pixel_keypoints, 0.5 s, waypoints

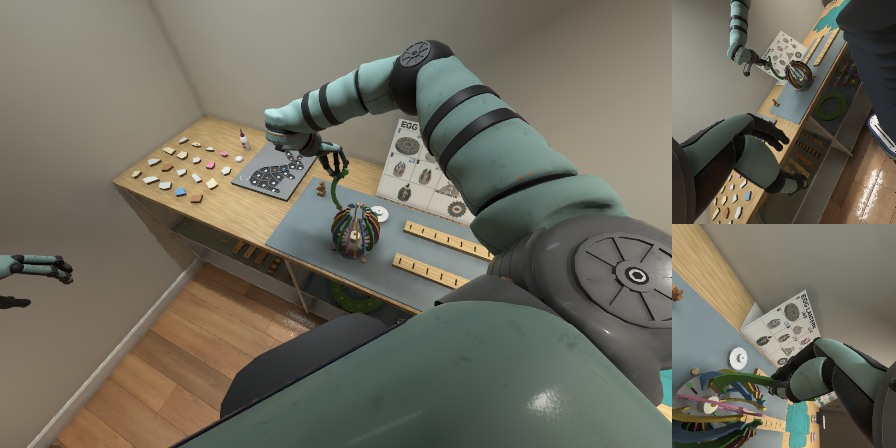R 6 -137 629, 32 76 57, 73 -58 36, 1, tips 13 31 105, 18 43 106, 3 46 105. L -496 111 379, 1 56 83, -71 59 -39, 46, tips 12 -10 104, 18 -69 106, 3 -69 106. Base. Head -25 55. Camera 710, 0 -57 -82

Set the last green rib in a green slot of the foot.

R489408618500461610504458605t501506498i500499499m500498499 L121550498182620496233576501t500500500i500500500m500500500 B500500500 E502500
